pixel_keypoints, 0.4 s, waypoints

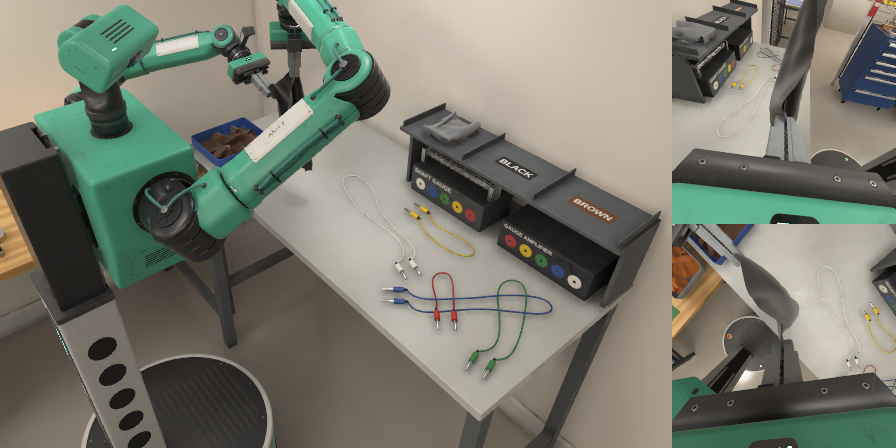R -102 -374 1423, -4 67 74, 99 -5 10, 2. L -187 -366 1609, 61 75 -26, -75 43 -51, 2. Base. Camera 1891, 0 -77 -64

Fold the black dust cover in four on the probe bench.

R455217512451284510457283511 L399233486418288504421287501 B500500500
